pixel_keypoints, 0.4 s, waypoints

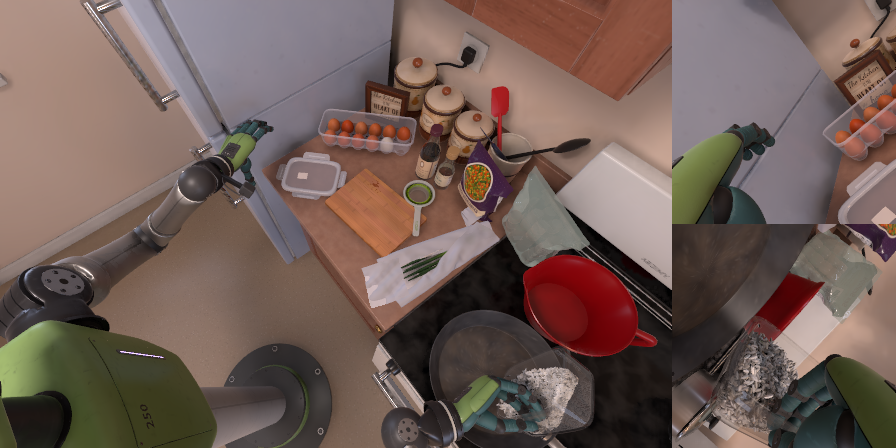R 328 332 541, 92 34 -19, 39 -74 54, 0, tips 14 39 124, 22 50 124, 3 53 125, -13 56 123, -27 59 109. L -196 -178 846, 25 0 97, -30 95 8, 96, tips 15 28 113, 21 -122 113, 4 -123 115, -13 -123 111, -29 -119 90. Camera 830, -8 -45 -89

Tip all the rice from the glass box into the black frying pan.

R615733534687791501687768509t507541475i497481490m502489494r501491496l500498500 L401382501420428500432369502t500500500i500499500m500500500r500501500l500500501
